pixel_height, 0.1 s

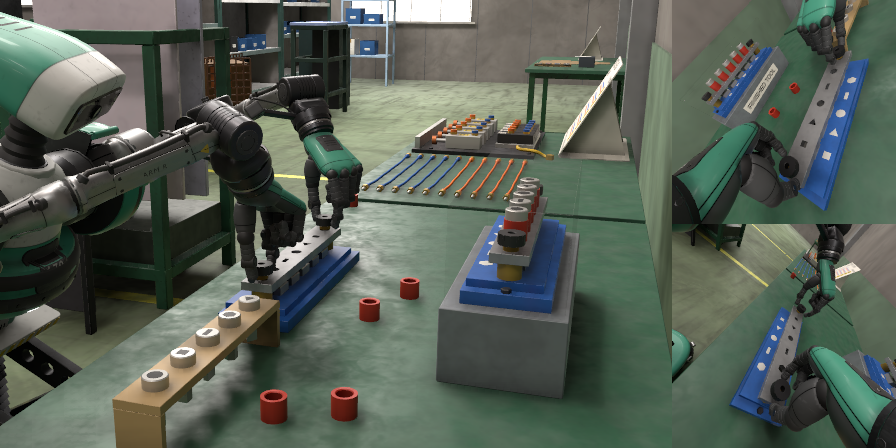R -98 333 1024, -1 100 -1, 39 1 92, 23, tips 15 20 124, 15 73 125, 7 43 73, -9 40 62, -21 38 57. L -14 331 1276, -2 100 1, -57 -1 82, 22, tips 16 -21 124, 15 -72 125, 7 -43 71, -9 -40 61, -22 -40 55. Base. Camera 410, 0 26 97, 100 0 0

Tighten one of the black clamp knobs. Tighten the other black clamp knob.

R261263079501445501498t500503500i500498500m500500501r499500504l500501503 L325215080500447499498t499497500i500499501m499500503r499500505l500501504 B500500500
